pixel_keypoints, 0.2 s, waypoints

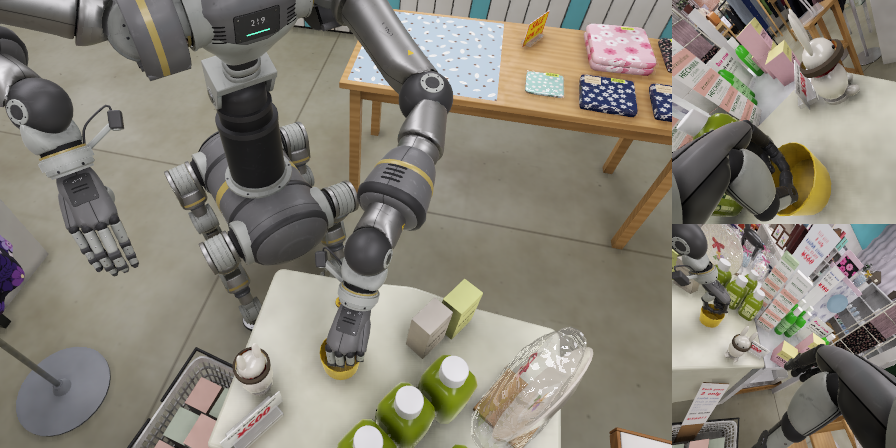R -314 22 682, 2 62 78, 50 67 -55, 81, tips 13 -10 103, 18 89 104, 3 89 105, -11 90 102, -24 88 86. L 8 220 800, 2 62 78, 34 -74 58, 0, tips 14 -33 91, 16 -43 92, 5 -36 62, -8 -34 56, -18 -33 50. Camera 806, -2 -62 -78

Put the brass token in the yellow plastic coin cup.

R250436500 L502615495506654500500678492t500511501i499485500m500500500r500500500l500500500
